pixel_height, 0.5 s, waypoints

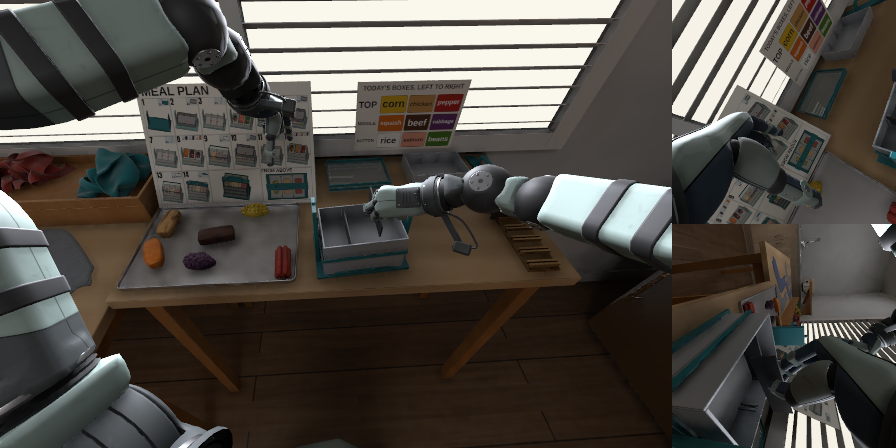R 81 383 395, -24 79 56, -97 -21 -12, 0, tips 12 32 104, 20 42 105, 6 45 105, -8 36 47. L -106 284 479, -1 100 -1, -26 -1 -97, 56, tips 12 8 104, 12 -86 105, 5 -37 62, -8 -34 55. Base. Head 21 46. Camera 515, 0 72 69, 100 0 0

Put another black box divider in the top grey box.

R376220119497500500500t502510496i498495498m499495498r500499501 L280146231500500499499t500500500i500500500m500500500r500500500 B500500500 E500500
